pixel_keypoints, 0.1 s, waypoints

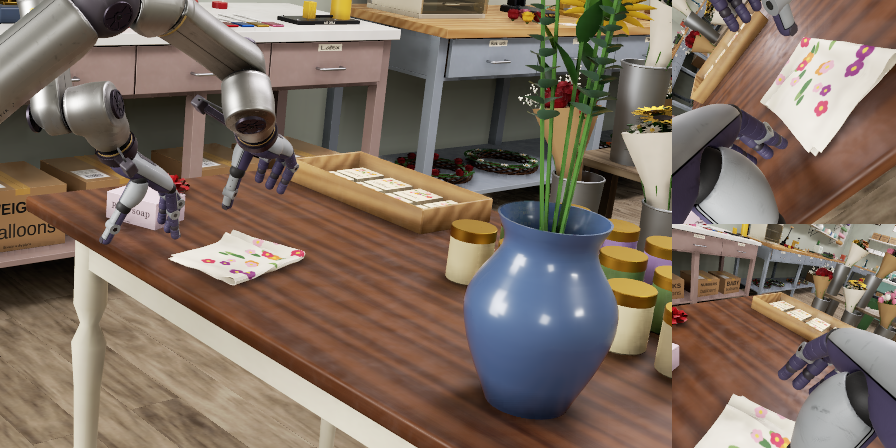R -145 -57 1832, -30 77 56, 51 -37 78, 90, tips 16 -2 137, 27 104 138, 6 105 138, -17 105 134. L -319 13 1832, -26 88 41, -73 10 -68, 106, tips 16 13 136, 28 -114 137, 5 -115 138, -18 -116 134. Camera 626, 10 -95 -29

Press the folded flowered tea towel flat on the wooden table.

R434368541397471540435436540t500500500i500500500m500500500r500500500 L319414501274518501336506499t500501500i500501501r500500500
